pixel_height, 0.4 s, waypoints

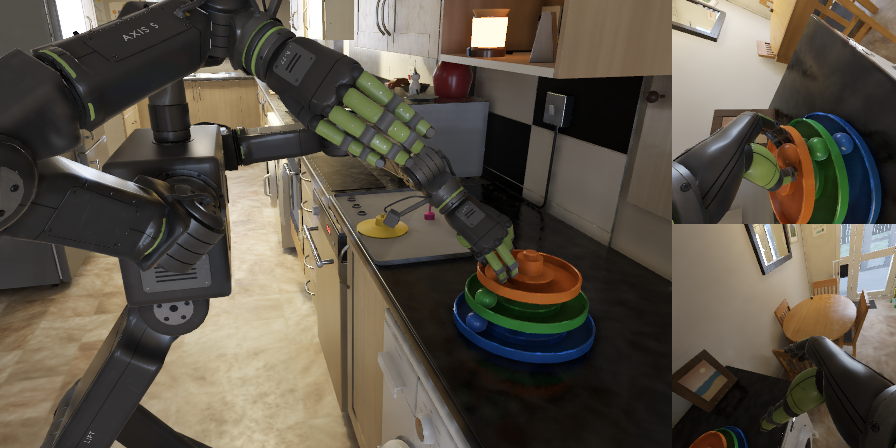R 62 97 526, 76 61 22, 28 0 -96, 96, tips 15 -12 123, 21 106 124, 4 106 125, -13 107 122, -28 104 102. L 279 404 786, 52 84 19, -39 3 92, 31, tips 15 -22 124, 24 -69 125, 7 -68 125, -10 -43 56, -22 -42 51. Base. Camera 528, 0 37 93, 100 1 0

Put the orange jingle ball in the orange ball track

R395123432500500500500 L495271120500500500485t501483496i498510498m500507498r500500500l501501501 B500500500
